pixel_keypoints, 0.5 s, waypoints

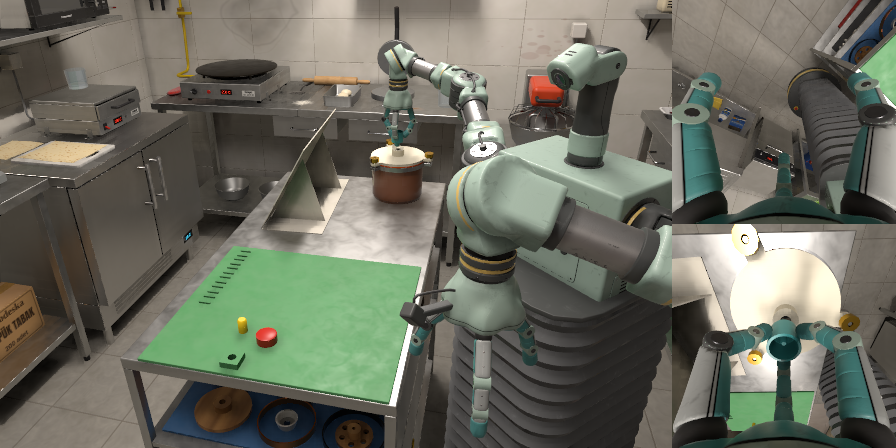R 200 -291 1767, 4 88 47, 70 32 -64, 32, tips 0 -24 146, 20 12 145, -21 12 146. L 170 183 668, 3 89 46, -77 -27 57, 142, tips 0 82 146, 71 -41 147, -71 -41 147. Base. Camera 779, -3 -89 -46

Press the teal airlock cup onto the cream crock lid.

R562314503556366500565370506t500514495i484492493m517488491 L646600499580682499702766499i500500500m501500500 B500500500
